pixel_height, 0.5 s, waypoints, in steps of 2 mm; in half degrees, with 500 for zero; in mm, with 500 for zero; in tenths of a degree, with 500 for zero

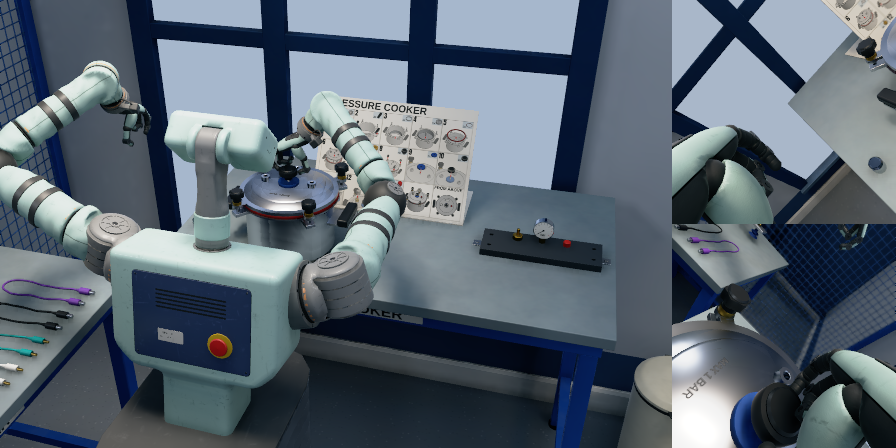R -123 877 1678, 0 100 0, -95 0 33, 30, tips 13 10 91, 13 68 92, 5 36 62. L -475 783 1678, 0 100 -1, -29 -1 -96, 37, tips 13 -5 95, 13 -73 96, 6 -36 62. Base. Camera 1924, -1 52 85, 100 1 0

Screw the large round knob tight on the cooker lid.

R288172523500491500481t500508499i500493499m500500498 L138138571500500500499t500501500i500500500m500500499
